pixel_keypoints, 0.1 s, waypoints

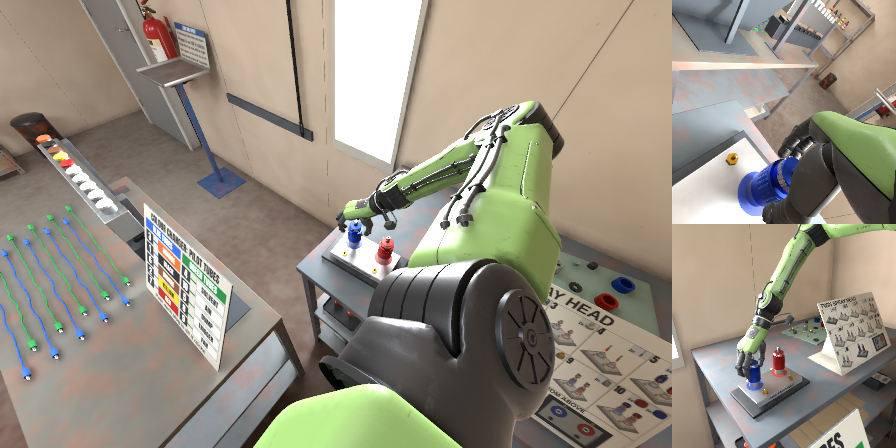R 60 19 827, 2 57 82, -95 -24 19, 57, tips 15 10 124, 24 83 126, 6 83 125, -10 40 66. Base. Head -52 50. Camera 1586, 0 -64 -77

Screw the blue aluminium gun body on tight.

R519472500528512501508504499t500506500i500495500m500495500r500500500 B500500500 E501501
